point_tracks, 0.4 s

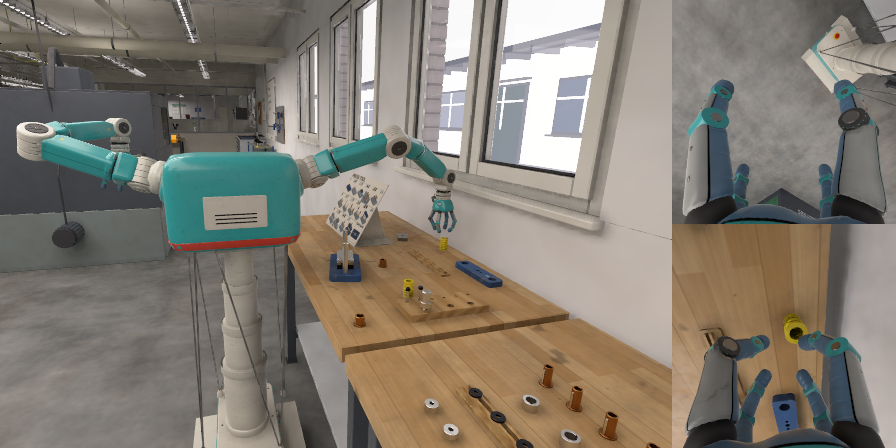R 439 18 1605, 4 96 27, 82 12 -56, 46, tips 0 -30 123, 30 0 123, 0 30 123, -30 0 123. L -805 -148 1482, -1 97 26, 97 -6 25, 126, tips 0 73 123, 73 0 123, 0 -73 123, -73 0 123. Base. Camera 529, 1 -97 -26
0: (442.3, 198.9, 1.573)
1: (433.5, 226.3, 1.624)
2: (449.0, 228.4, 1.587)
3: (0.000, -0.030, 0.123)
4: (0.030, 0.000, 0.123)
5: (0.000, 0.030, 0.123)
6: (-0.030, 0.000, 0.123)
10: (120.1, 152.4, 1.451)
11: (145.1, 183.6, 1.501)
12: (102.9, 184.8, 1.464)
13: (0.000, 0.073, 0.123)
14: (0.073, 0.000, 0.123)
15: (0.000, -0.073, 0.123)
16: (-0.073, 0.000, 0.123)
base: (0.000, 0.000, 0.000)

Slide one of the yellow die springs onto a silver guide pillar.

0: (445.3, 198.7, 1.572)
1: (436.7, 225.9, 1.625)
2: (451.6, 228.4, 1.583)
10: (120.0, 152.4, 1.451)
11: (145.0, 183.6, 1.500)
12: (102.8, 184.8, 1.463)
